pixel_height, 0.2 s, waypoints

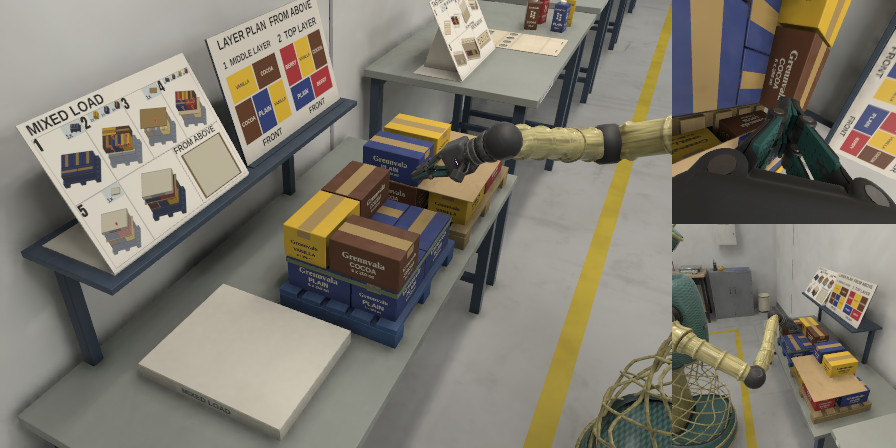R 210 749 1326, -72 57 40, -50 -82 27, 0. Base. Camera 1040, 0 56 83, 100 0 0

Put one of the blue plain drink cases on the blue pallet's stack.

R403155289494500490500 B500500500
